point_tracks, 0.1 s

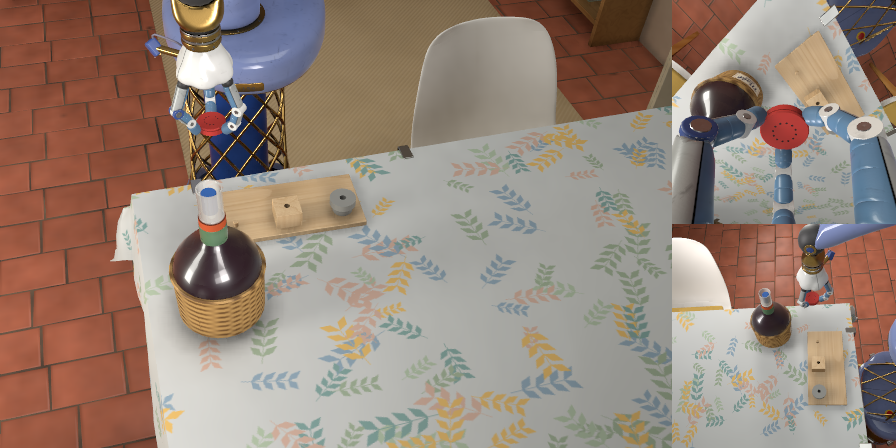R -204 -168 1255, -3 69 72, 81 -41 43, 40, tips 0 -27 146, 24 14 145, -25 14 146. Camera 1084, 3 -69 -72
0: (202.7, 57.4, 1.169)
1: (193.4, 126.3, 1.242)
2: (225.4, 113.4, 1.268)
3: (0.000, -0.027, 0.146)
4: (0.024, 0.014, 0.145)
5: (-0.025, 0.014, 0.146)

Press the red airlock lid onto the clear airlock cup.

0: (200.5, 58.2, 1.132)
1: (195.4, 127.6, 1.209)
2: (220.0, 117.4, 1.229)
3: (0.000, -0.007, 0.137)
4: (-0.002, 0.001, 0.132)
5: (0.001, 0.000, 0.132)
